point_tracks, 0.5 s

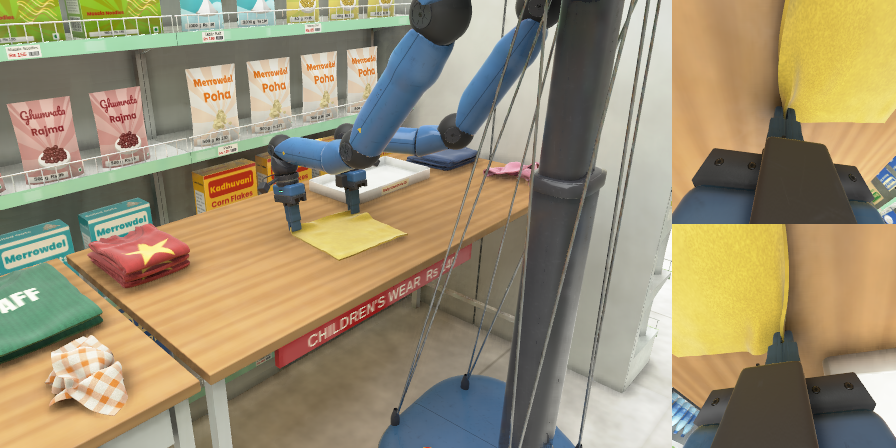R 54 -46 1700, 10 95 29, -60 -18 78, 3. L -117 6 1582, 14 96 23, 60 10 -80, 4. Base. Camera 1454, -1 -92 -40
0: (349.1, 169.6, 1.665)
1: (355.0, 208.7, 1.691)
2: (350.3, 207.5, 1.709)
10: (286.9, 183.8, 1.555)
11: (296.2, 225.7, 1.572)
12: (291.6, 224.8, 1.592)
base: (0.000, 0.000, 0.000)

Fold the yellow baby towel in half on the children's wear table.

0: (348.6, 163.6, 1.656)
1: (354.6, 202.9, 1.683)
2: (349.9, 201.8, 1.700)
10: (289.3, 178.3, 1.539)
11: (297.0, 220.4, 1.564)
12: (292.6, 219.3, 1.581)
